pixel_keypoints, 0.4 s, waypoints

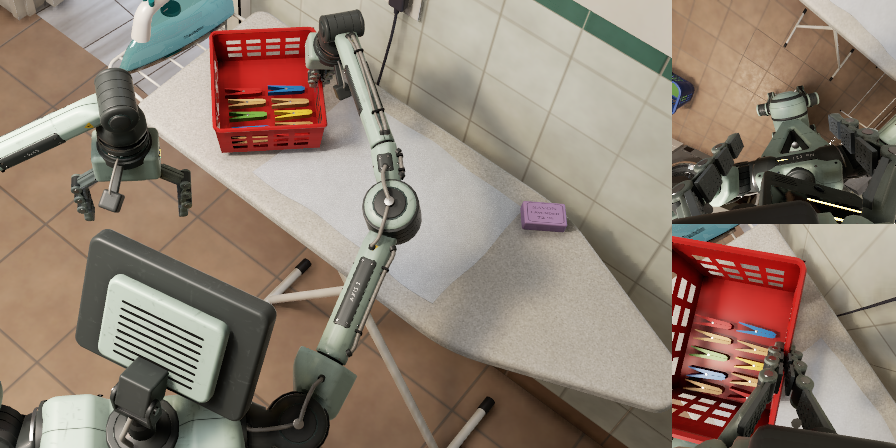R -34 -274 1875, -18 22 96, 98 0 18, 2. L -279 -16 1391, -7 54 84, 99 -5 11, 116. Camera 2397, 7 -54 -84

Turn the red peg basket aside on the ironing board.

R489248498474283499484284498 L293406500
